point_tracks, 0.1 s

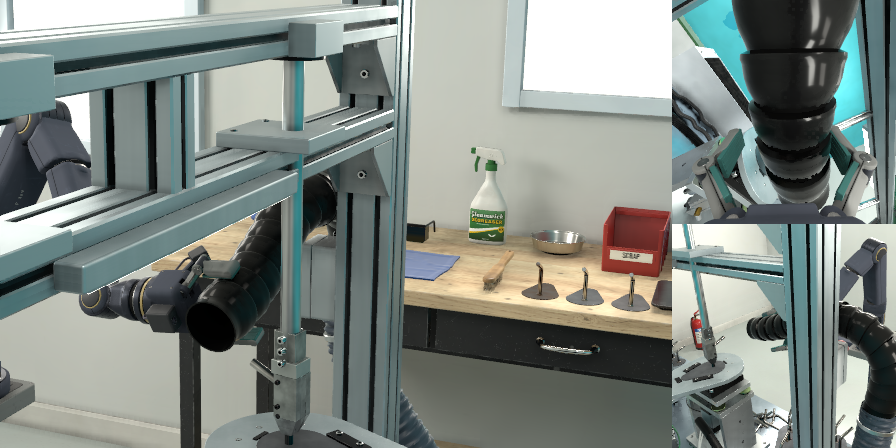R -111 101 1380, 90 0 -43, -25 -82 -51, 96. Camera 1660, 2 -97 -23
0: (168.6, 300.1, 1.431)
1: (260.4, 338.0, 1.409)
2: (234.0, 266.3, 1.350)

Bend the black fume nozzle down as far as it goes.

0: (169.8, 300.9, 1.434)
1: (261.6, 338.7, 1.413)
2: (235.0, 268.4, 1.352)
